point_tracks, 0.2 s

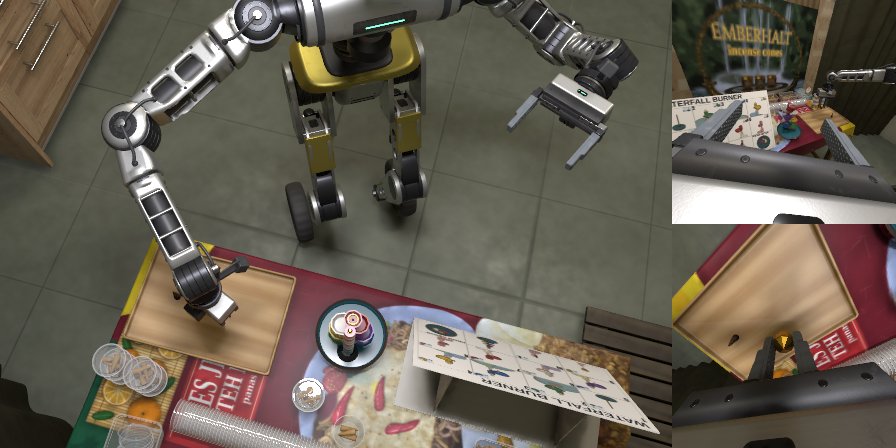R -244 174 1260, -1 38 92, 79 57 -23, 25. L 356 -140 1076, -68 72 -16, -71 -59 38, 110. Camera 2070, 0 -38 -93
0: (203.8, 292.2, 1.149)
1: (206.3, 301.9, 1.266)
2: (223.0, 315.5, 1.255)
10: (583.5, 94.3, 1.095)
11: (510.1, 122.1, 1.100)
12: (573.3, 162.6, 1.051)

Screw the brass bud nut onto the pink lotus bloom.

0: (224.6, 284.0, 1.127)
1: (229.9, 298.6, 1.240)
2: (238.4, 303.5, 1.237)
10: (583.4, 94.3, 1.095)
11: (510.0, 122.2, 1.100)
12: (573.3, 162.7, 1.051)
